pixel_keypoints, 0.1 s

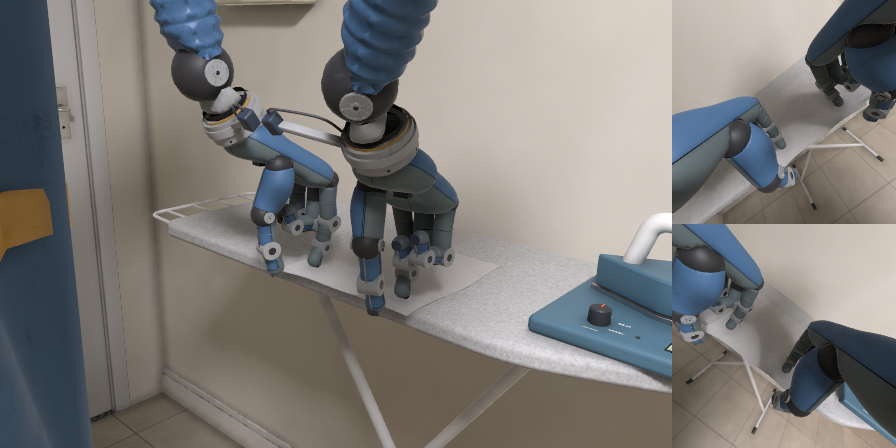R 74 89 893, -4 97 25, 57 -18 80, 27, tips 26 38 198, 27 112 199, 11 69 120, -18 65 106. L -62 50 1017, -4 97 26, -77 13 -62, 27, tips 26 -38 198, 27 -112 200, 11 -70 119, -18 -64 107. Camera 1246, 1 -96 -29

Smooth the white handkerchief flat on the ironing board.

R559472499545605500560594496t500500500i499498500m500500500r500500500 L461437500447553500469548497t500500500i500503500m500500500r500500500
